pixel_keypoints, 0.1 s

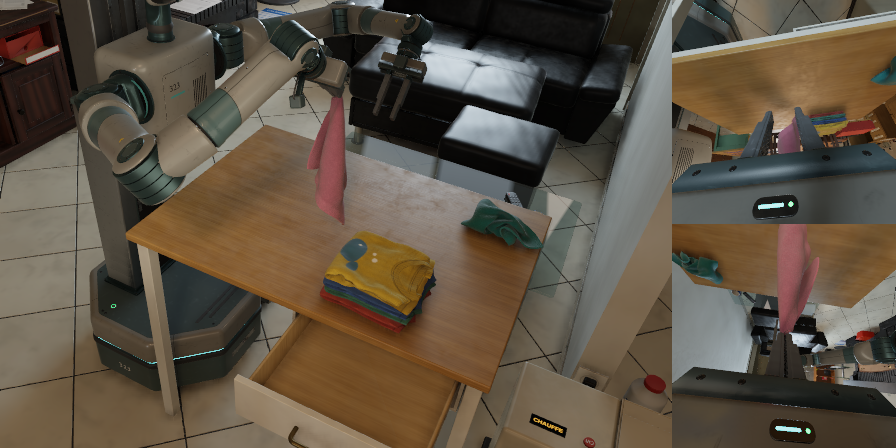R 1 -295 1335, 29 10 95, -89 -33 31, 2. L 137 -313 1706, -37 93 -7, 89 33 -31, 40. Base. Camera 1728, 7 -78 -62

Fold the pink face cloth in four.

R482272500503302501496299499 L563276500557338500538329500 B500500500
